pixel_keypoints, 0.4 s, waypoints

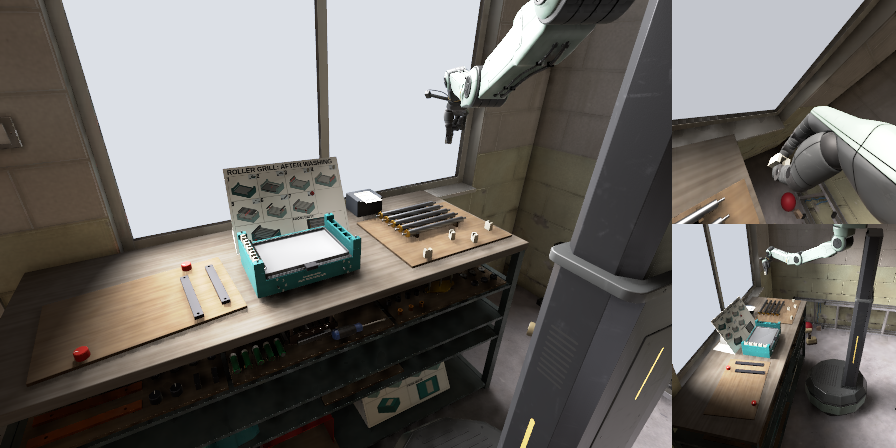R 462 -351 1435, 1 90 44, 48 -39 79, 1, tips 20 43 148, 21 71 150, 8 54 76, -13 52 67. Base. Camera 633, -1 -90 -44

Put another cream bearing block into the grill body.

R589347452585395457586393451t501508498i501493498m500500500r500500500 B500500500
